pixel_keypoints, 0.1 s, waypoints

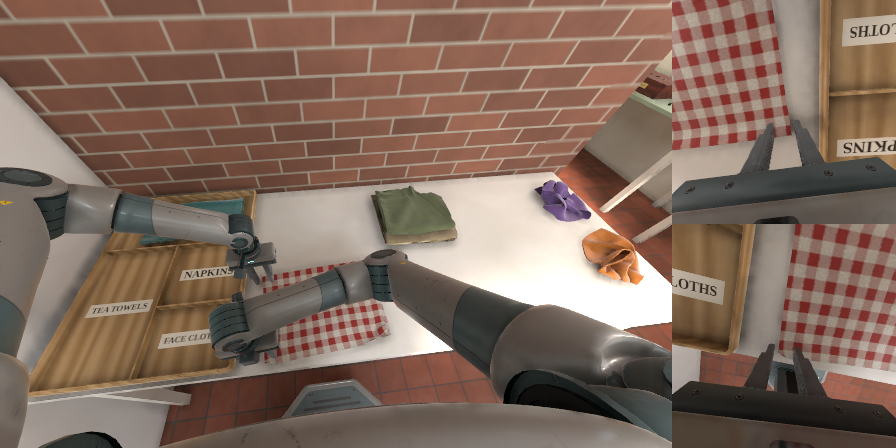R -193 356 661, 3 63 78, 98 -17 10, 35. L -237 182 803, 2 63 78, -98 16 -11, 36. Base. Head -7 51. Camera 1575, 0 -63 -78

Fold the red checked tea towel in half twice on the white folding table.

R419680536421698531441692531 L420559526421588524437584523 B501500500
